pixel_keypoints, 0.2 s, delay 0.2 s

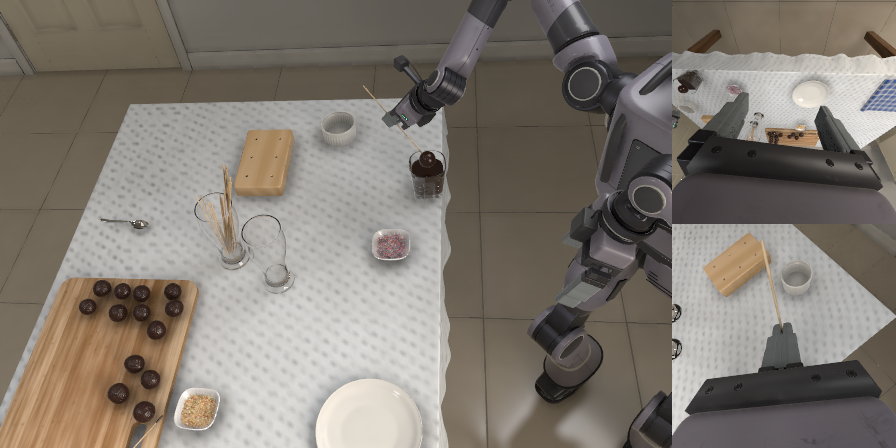R 122 -235 1461, -45 17 88, 59 -68 43, 1. L 340 64 943, -21 52 83, -28 78 -56, 94. Camera 1968, -12 -61 -78

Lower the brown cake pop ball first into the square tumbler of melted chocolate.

R584330514552358514556352512 L780500500
